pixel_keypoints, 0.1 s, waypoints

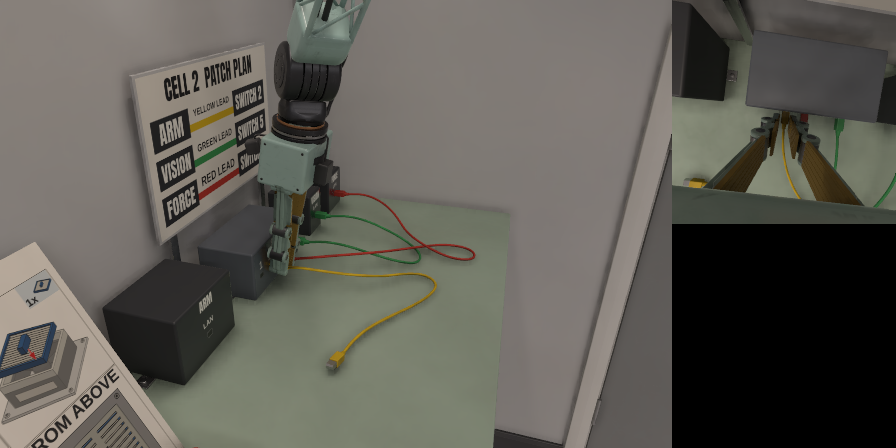R -97 62 949, -16 86 48, 32 -41 85, 18. Base. Camera 525, 0 -90 -43

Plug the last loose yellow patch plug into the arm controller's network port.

R458443475445541476453526477 B500500500
